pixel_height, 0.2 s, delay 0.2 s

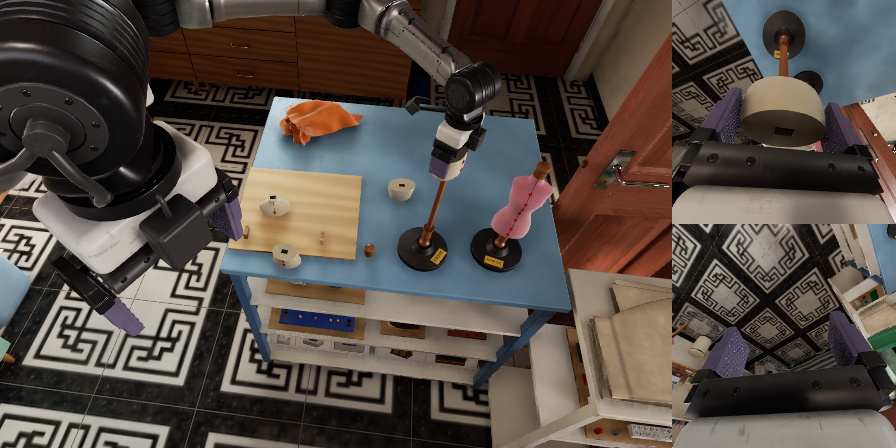R -125 300 173, 0 100 0, 60 0 80, 94. L 245 664 640, 0 100 0, 63 1 78, 87. Base. Camera 1029, 1 82 58, 100 -1 0

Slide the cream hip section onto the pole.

L448161350500500500495
